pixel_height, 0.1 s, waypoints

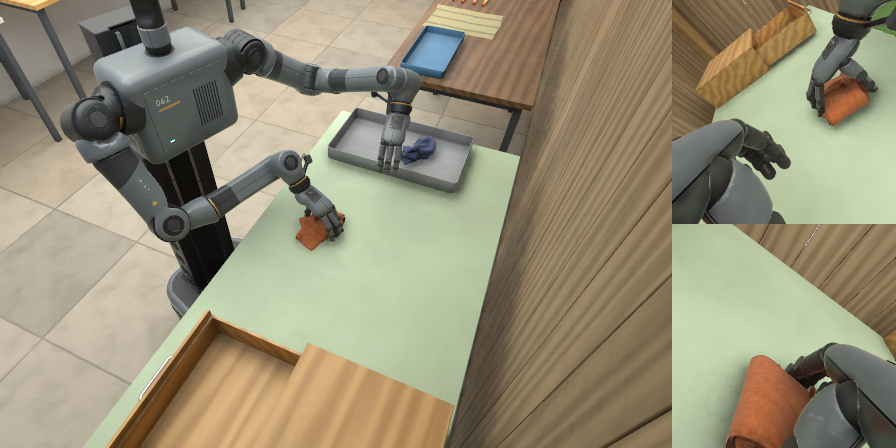R -37 975 874, 3 100 -2, 80 -4 -59, 96, tips 17 -13 121, 29 106 123, 6 107 124, -18 107 121. L 158 844 1024, 0 100 0, 25 0 97, 70, tips 16 -3 123, 27 -89 125, 6 -90 124, -16 -90 121. Base. Camera 988, 0 75 66, 100 0 0

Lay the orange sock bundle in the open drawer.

R322222011501501501500t500503501i500499500m500499500r500500500 L386156144500500500501t500500500i500500500m500499500r500500500 B500500500
